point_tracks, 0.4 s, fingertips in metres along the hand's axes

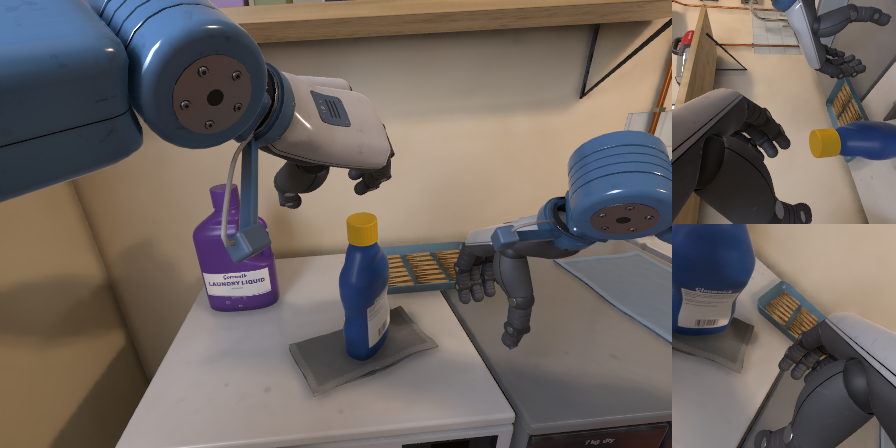R 245 142 527, 6 91 40, -19 -38 90, 85, tips 22 13 177, 30 120 178, 5 120 178, -18 121 173, -39 124 155. L -11 -48 459, -15 28 95, -93 29 -24, 78, tips 21 -17 177, 30 -116 178, 6 -116 178, -18 -117 172, -40 -120 155. Camera 471, -6 -92 -39
0: (497.9, 245.2, 0.479)
1: (509.4, 333.9, 0.480)
2: (469.1, 292.5, 0.575)
3 thumb: (0.022, 0.013, 0.177)
4 index: (0.030, 0.120, 0.178)
5 middle: (0.005, 0.120, 0.178)
6 ring: (-0.018, 0.121, 0.173)
7 little: (-0.039, 0.124, 0.155)
10: (342.2, 145.7, 0.345)
11: (293.8, 198.1, 0.447)
12: (358.9, 179.7, 0.470)
13 thumb: (0.021, -0.017, 0.177)
14 index: (0.030, -0.116, 0.178)
15 middle: (0.006, -0.116, 0.178)
16 ring: (-0.018, -0.117, 0.172)
17 little: (-0.040, -0.120, 0.155)

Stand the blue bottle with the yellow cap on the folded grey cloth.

0: (497.9, 245.2, 0.479)
1: (509.5, 334.0, 0.479)
2: (469.1, 292.4, 0.575)
4 index: (0.030, 0.121, 0.178)
5 middle: (0.005, 0.119, 0.178)
10: (274.6, 114.8, 0.329)
11: (240.4, 176.6, 0.431)
12: (310.7, 158.6, 0.454)
13 thumb: (0.021, -0.018, 0.177)
16 ring: (-0.018, -0.116, 0.172)
17 little: (-0.039, -0.119, 0.155)
